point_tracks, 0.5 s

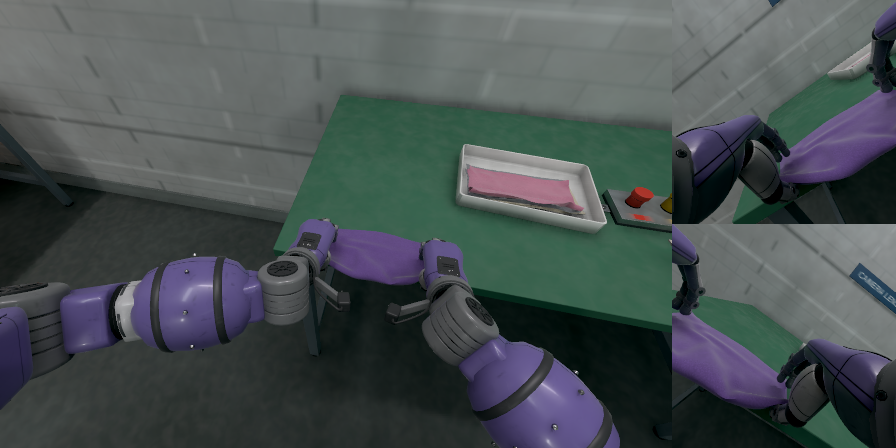R 177 88 601, 8 29 95, 19 -94 27, 33, tips 15 23 124, 24 70 126, 6 70 126, -10 40 66. L -19 54 630, 9 30 95, -19 94 -28, 39, tips 15 -20 124, 23 -74 125, 6 -74 126, -10 -40 66. Base. Head 12 50. Camera 541, 0 -64 -77
0: (439.4, 256.1, 0.487)
1: (423.2, 280.8, 0.594)
2: (426.2, 254.6, 0.609)
3: (0.015, 0.023, 0.124)
4: (0.024, 0.070, 0.126)
5: (0.006, 0.070, 0.126)
6: (-0.010, 0.040, 0.066)
10: (317.5, 234.0, 0.516)
11: (322.8, 263.2, 0.622)
12: (328.6, 235.7, 0.638)
13: (0.015, -0.020, 0.124)
14: (0.023, -0.074, 0.125)
15: (0.006, -0.074, 0.126)
16: (-0.010, -0.040, 0.066)
base: (0.000, 0.000, 0.000)
head: (0.209, 0.874)

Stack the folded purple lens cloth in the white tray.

0: (440.1, 247.4, 0.493)
1: (423.7, 278.9, 0.593)
2: (425.3, 260.2, 0.609)
3: (0.015, 0.030, 0.124)
4: (0.024, 0.062, 0.125)
5: (0.006, 0.063, 0.125)
10: (319.0, 226.8, 0.521)
11: (322.7, 261.5, 0.619)
12: (327.4, 241.7, 0.638)
13: (0.015, -0.029, 0.125)
14: (0.023, -0.067, 0.125)
15: (0.006, -0.064, 0.126)
